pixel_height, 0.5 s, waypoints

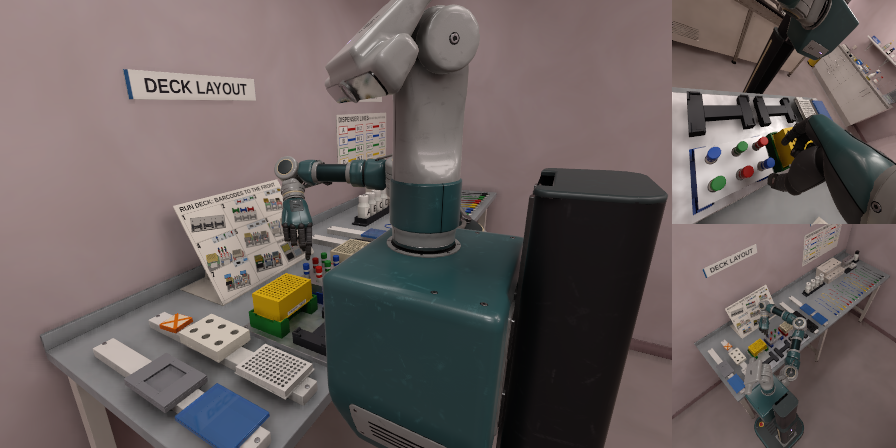R -94 346 867, 1 100 -1, 22 -1 -98, 31, tips 15 16 126, 16 80 127, 5 43 83, -10 40 66, -21 39 60. Base. Camera 489, -1 30 95, 100 4 0

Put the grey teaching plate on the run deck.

R305249143500500500565t500472498i508526497m502564543r500500500l500500500 B500500500
